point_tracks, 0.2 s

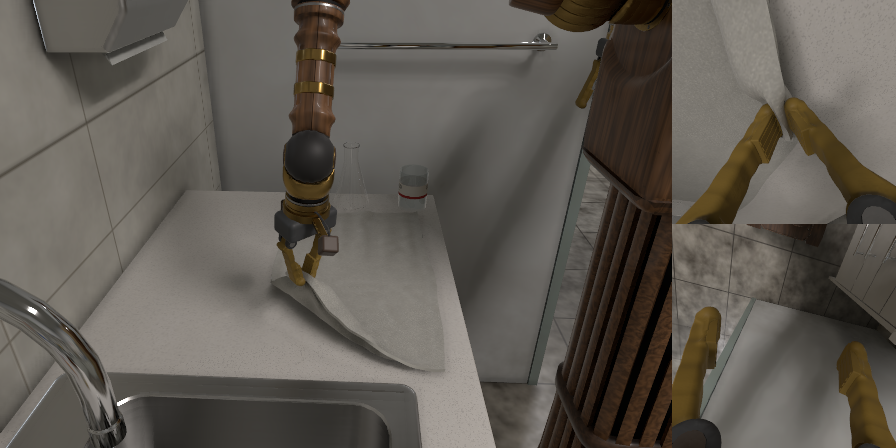R 560 -249 1051, 1 88 47, -100 -2 6, 100. L -53 79 826, -8 82 56, -77 31 -56, 4. Camera 538, -1 -88 -47
0: (624.5, 39.2, 0.994)
1: (639.8, 101.2, 1.047)
2: (579.4, 100.8, 1.054)
10: (305.4, 209.8, 0.758)
11: (295.7, 275.2, 0.819)
12: (307.7, 269.8, 0.832)

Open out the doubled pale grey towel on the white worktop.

0: (624.5, 39.3, 0.994)
1: (639.8, 101.3, 1.047)
2: (579.4, 100.9, 1.054)
10: (291.1, 220.0, 0.746)
11: (282.5, 286.7, 0.804)
12: (291.2, 280.9, 0.818)
